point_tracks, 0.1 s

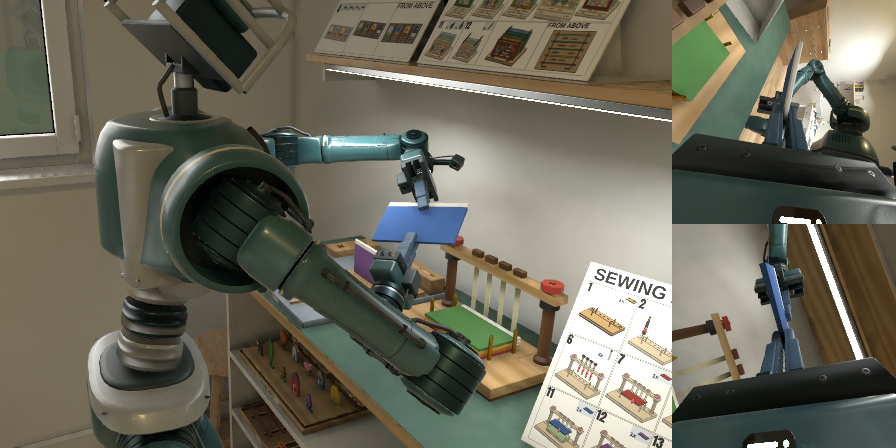R 143 32 1200, 39 -72 57, -38 -69 -62, 5. L 174 -32 1253, 0 67 -75, -38 -69 -62, 6. Base. Camera 615, 2 -95 -30
0: (388.7, 289.8, 1.132)
1: (412.7, 244.6, 1.208)
2: (408.7, 235.6, 1.193)
10: (417.4, 170.0, 1.343)
11: (421.6, 202.0, 1.245)
12: (425.4, 211.3, 1.261)
base: (0.000, 0.000, 0.000)

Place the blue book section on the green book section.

0: (388.7, 289.8, 1.132)
1: (412.3, 243.6, 1.206)
2: (409.1, 236.4, 1.194)
10: (417.4, 169.9, 1.343)
11: (420.8, 200.0, 1.242)
12: (426.3, 213.4, 1.265)
